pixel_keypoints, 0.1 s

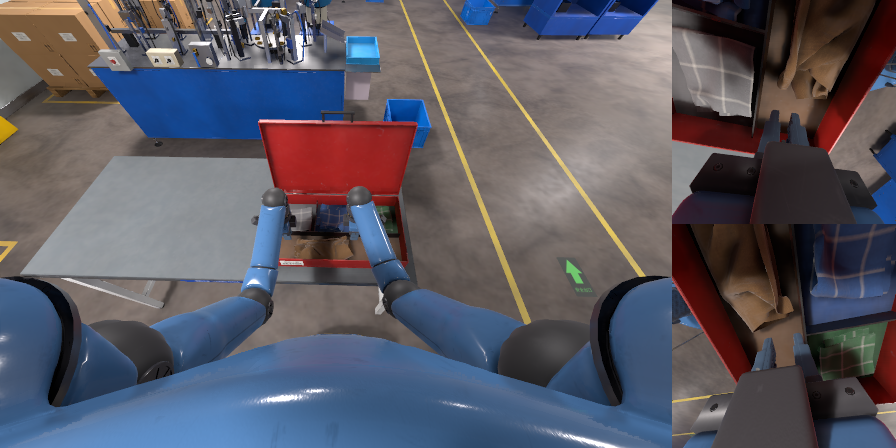R 72 38 891, 0 53 85, 4 -85 53, 28. L -191 42 890, 0 53 85, 3 85 -53, 15. Base. Head 0 58. Camera 1671, 0 -53 -85

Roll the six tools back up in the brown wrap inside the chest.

R517486499515524491516499508 L446487496452525484453501508 B500500500
